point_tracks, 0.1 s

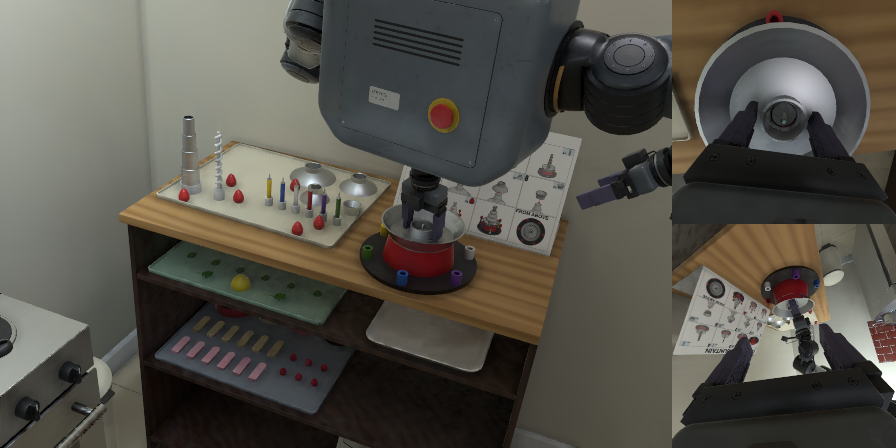R 501 -61 1315, -62 28 73, -65 33 -68, 94. L 201 9 1590, 4 80 60, 77 36 -52, 71. Base. Camera 861, 7 -87 -49
0: (655.3, 170.5, 1.228)
1: (606.3, 182.7, 1.354)
2: (583.2, 200.6, 1.277)
10: (423.8, 184.1, 1.518)
11: (438.2, 234.2, 1.566)
12: (405.4, 220.1, 1.614)
base: (0.000, 0.000, 0.000)

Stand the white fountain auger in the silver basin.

0: (655.3, 170.5, 1.228)
1: (606.4, 182.7, 1.354)
2: (583.2, 200.5, 1.277)
10: (423.8, 181.3, 1.514)
11: (438.3, 231.7, 1.562)
12: (405.4, 217.5, 1.610)
